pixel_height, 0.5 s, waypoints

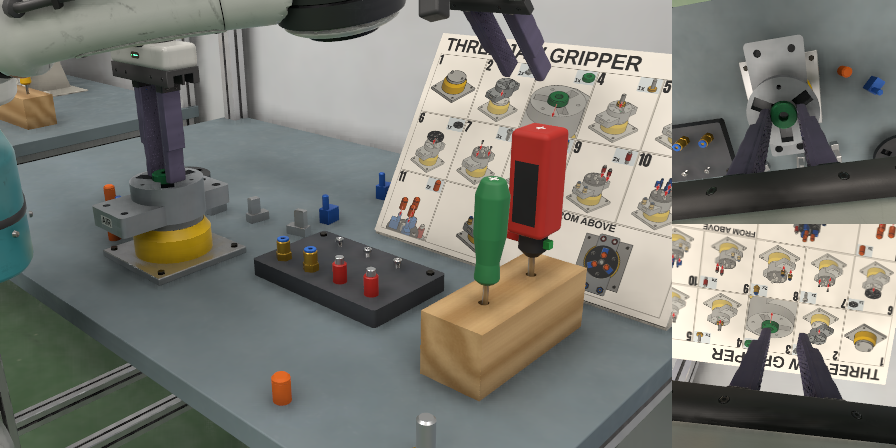R 222 164 918, 48 73 48, -71 0 71, 35. L -232 292 949, 0 100 0, -70 0 71, 34. Base. Camera 414, -1 37 93, 100 3 0

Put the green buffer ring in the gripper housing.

R523064250499501502500 L165169121500500500512 B500500500
